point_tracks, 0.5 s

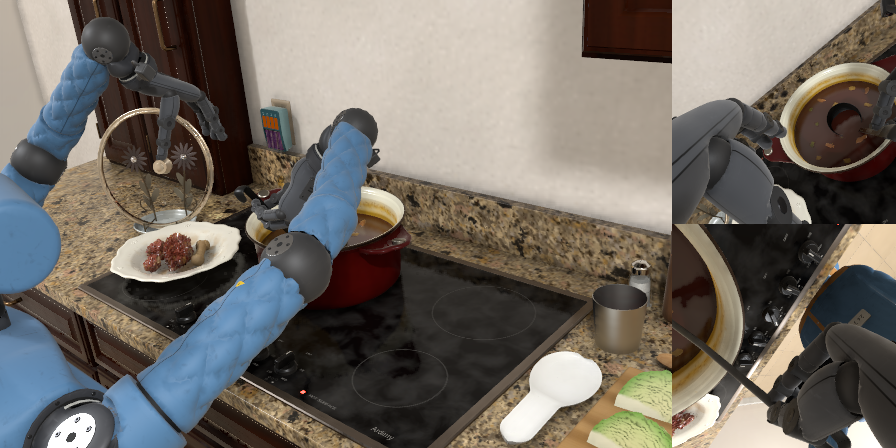R -114 -25 1278, -71 8 70, -17 94 -28, 0, tips 17 37 123, 24 52 125, 6 50 123, -12 46 120. L -250 -140 1279, 10 91 41, -69 36 -63, 96, tips 17 13 122, 29 -106 123, 6 -107 125, -18 -107 121. Camera 709, -11 -91 -41
0: (317.0, 201.3, 1.194)
1: (269.8, 203.1, 1.281)
2: (267.5, 214.0, 1.275)
3: (0.017, 0.037, 0.123)
4: (0.024, 0.052, 0.125)
5: (0.006, 0.050, 0.123)
6: (-0.012, 0.046, 0.120)
10: (176.2, 72.2, 1.230)
11: (161.4, 151.5, 1.243)
12: (216.1, 131.7, 1.316)
13: (0.017, 0.013, 0.122)
14: (0.029, -0.106, 0.123)
15: (0.006, -0.107, 0.125)
16: (-0.018, -0.107, 0.121)

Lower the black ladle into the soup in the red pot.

0: (321.7, 229.4, 1.215)
1: (274.8, 229.5, 1.302)
2: (272.6, 240.4, 1.296)
3: (0.019, 0.066, 0.109)
4: (0.022, 0.028, 0.113)
5: (0.006, 0.049, 0.122)
6: (-0.012, 0.044, 0.119)
10: (176.0, 72.2, 1.231)
11: (161.3, 151.5, 1.243)
12: (216.0, 131.6, 1.316)
